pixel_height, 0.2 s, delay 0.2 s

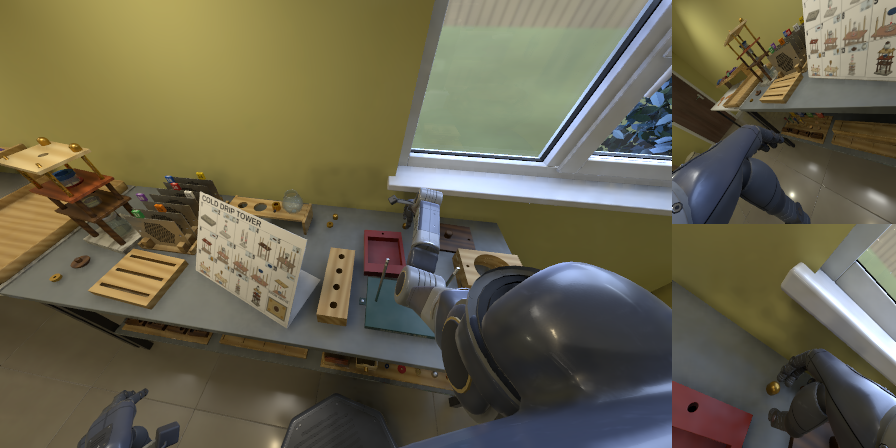R 292 650 646, 0 100 0, 20 0 98, 38, tips 15 20 124, 24 73 126, 6 74 125, -10 40 66, -21 40 59. L -381 606 28, -9 99 10, 67 13 -73, 96, tips 15 12 123, 21 -106 124, 4 -106 125, -13 -107 122, -28 -104 102. Base. Head -26 46. Camera 713, 0 72 70, 100 0 0

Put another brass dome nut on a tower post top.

R405219048500500500499t500500500i500500500r500500500l500500500 L148421107t500500500 B500500500
